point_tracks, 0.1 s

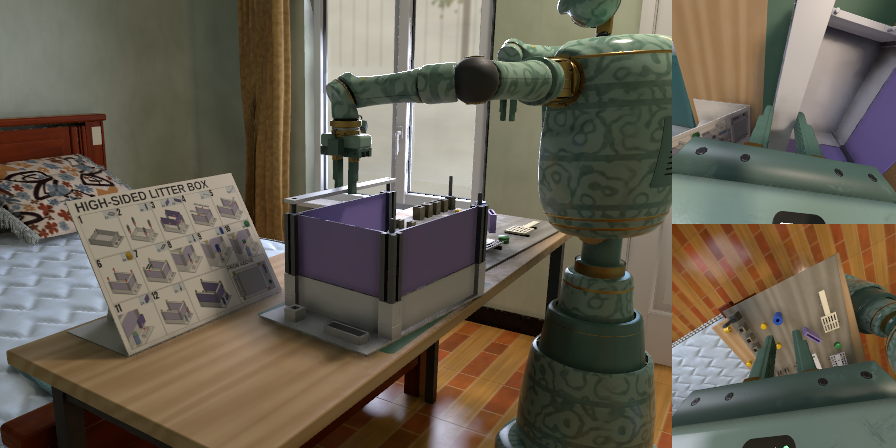R 575 -357 2056, 0 97 23, 64 18 -75, 24. L 22 -82 1386, 0 97 23, 76 15 -63, 29. Base. Camera 1265, 0 -97 -23
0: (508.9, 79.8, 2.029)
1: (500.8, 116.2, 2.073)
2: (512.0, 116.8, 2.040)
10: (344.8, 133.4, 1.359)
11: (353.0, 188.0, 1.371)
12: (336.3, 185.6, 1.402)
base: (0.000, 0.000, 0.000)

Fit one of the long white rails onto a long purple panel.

0: (509.0, 79.7, 2.029)
1: (500.9, 116.1, 2.073)
2: (512.1, 116.7, 2.040)
10: (345.1, 135.5, 1.359)
11: (348.3, 189.3, 1.380)
12: (341.5, 188.3, 1.393)
